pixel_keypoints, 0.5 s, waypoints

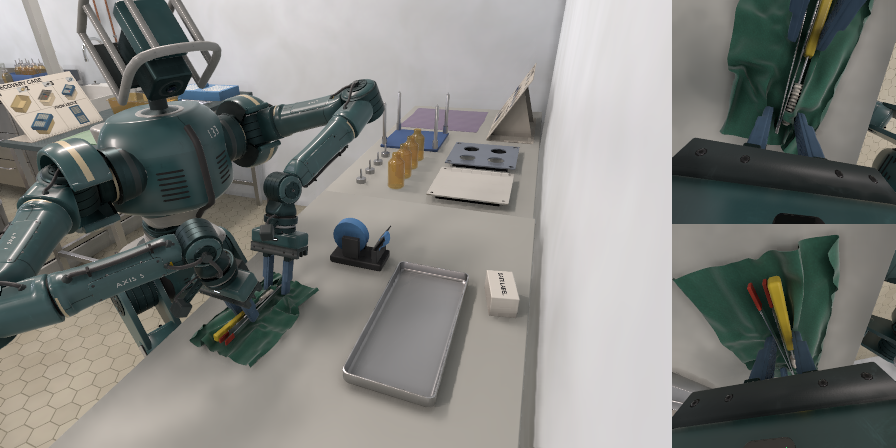R -173 169 828, 20 67 72, -89 -18 42, 24. L -124 131 914, -8 98 19, -91 -15 38, 32. Base. Camera 1440, -5 -88 -48

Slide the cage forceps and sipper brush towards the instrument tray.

R382576494417633497400626494 L444511502429589504453598502
